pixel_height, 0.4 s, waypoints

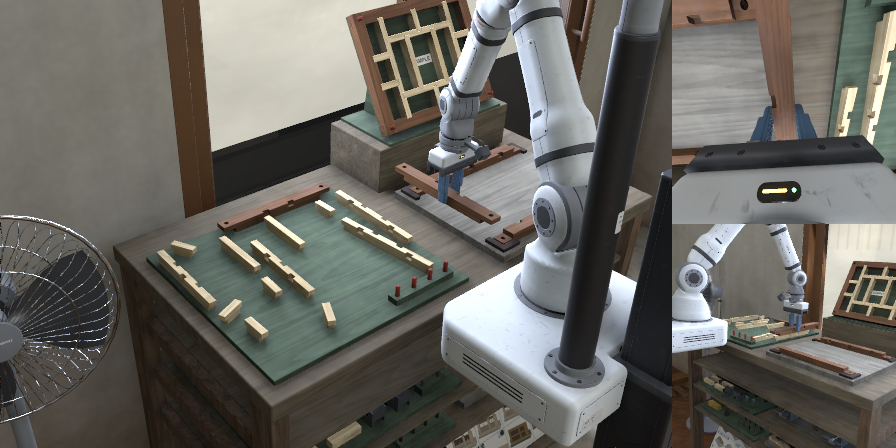R 267 899 1517, 0 100 0, -78 0 -63, 30. Camera 996, 1 54 84, 100 -1 0

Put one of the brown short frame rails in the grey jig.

R463198074500500500470
